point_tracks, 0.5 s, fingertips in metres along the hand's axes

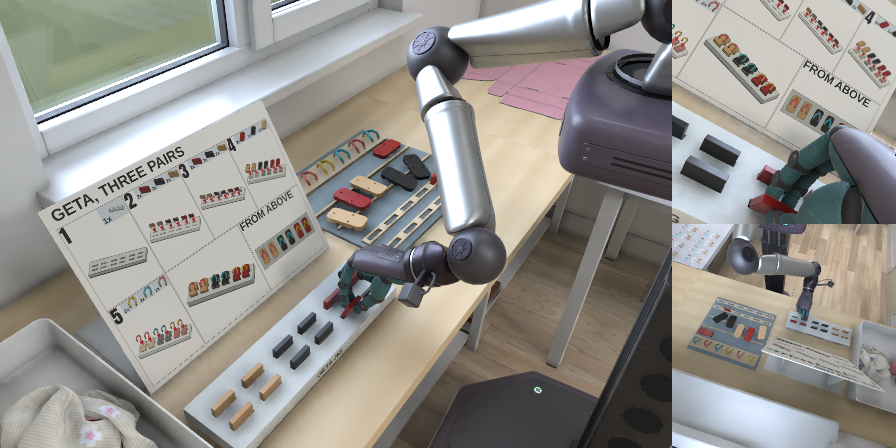R 28 126 906, -32 71 63, -74 -60 30, 4, tips 14 37 125, 23 55 125, 6 56 125, -10 43 56, -22 42 51. Base. Camera 703, 0 -79 -61
0: (380.3, 250.9, 0.830)
1: (358.2, 306.0, 0.902)
2: (347.1, 296.6, 0.909)
3 thumb: (0.014, 0.037, 0.125)
4 index: (0.023, 0.055, 0.125)
5 middle: (0.006, 0.056, 0.125)
6 ring: (-0.010, 0.043, 0.056)
7 little: (-0.022, 0.042, 0.051)
base: (0.000, 0.000, 0.000)

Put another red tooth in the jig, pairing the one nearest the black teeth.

0: (365.9, 248.2, 0.835)
1: (355.0, 305.7, 0.907)
2: (345.3, 298.9, 0.914)
3 thumb: (0.015, 0.049, 0.121)
4 index: (0.022, 0.050, 0.124)
5 middle: (0.006, 0.051, 0.123)
7 little: (-0.022, 0.042, 0.050)
